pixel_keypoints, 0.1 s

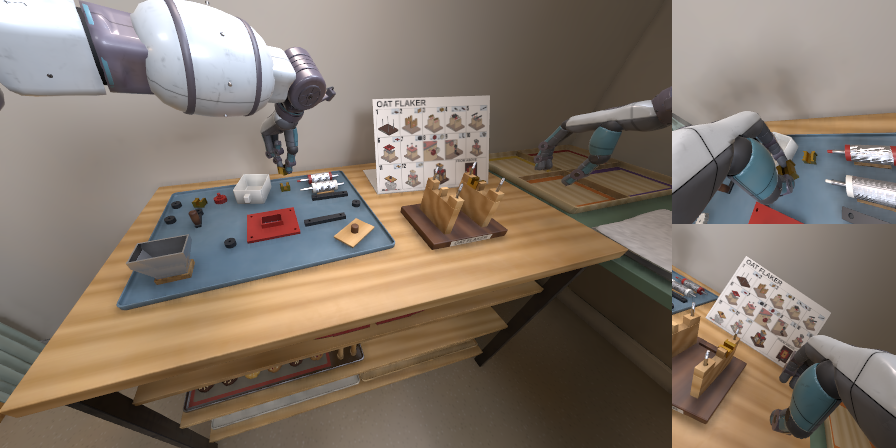R 530 -129 538, -5 72 69, -21 -68 70, 47, tips 21 25 153, 30 91 154, 6 92 154. L -153 -172 659, 0 78 63, 81 37 -45, 6, tips 22 -40 153, 24 -77 154, 9 -56 78. Camera 400, 0 -78 -62

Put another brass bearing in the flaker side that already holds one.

R761340499730428504707409495t500499500m500499500 L449337470456406475452403471t502486496i502514496m500500500
